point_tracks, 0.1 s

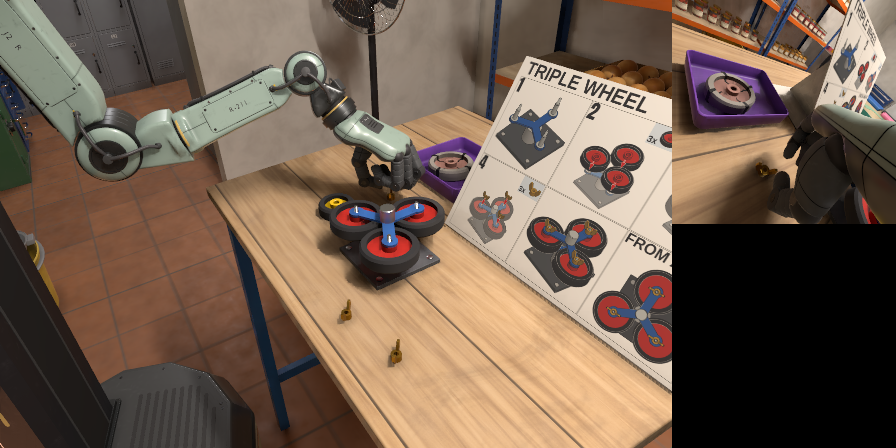R 101 -63 963, 15 82 55, 91 10 -40, 11, tips 22 34 129, 23 77 131, 8 52 90, -13 48 79. Camera 1377, -9 -82 -57
0: (382.9, 130.2, 0.898)
1: (381.2, 188.9, 0.969)
2: (397.2, 190.1, 0.957)
3: (0.022, 0.034, 0.129)
4: (0.023, 0.077, 0.131)
5: (0.008, 0.052, 0.090)
6: (-0.013, 0.048, 0.079)

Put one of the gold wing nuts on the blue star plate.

0: (383.2, 139.4, 0.909)
1: (382.3, 196.8, 0.980)
2: (396.9, 197.9, 0.968)
3: (0.022, 0.035, 0.129)
4: (0.023, 0.078, 0.131)
5: (0.009, 0.052, 0.090)
6: (-0.013, 0.048, 0.080)
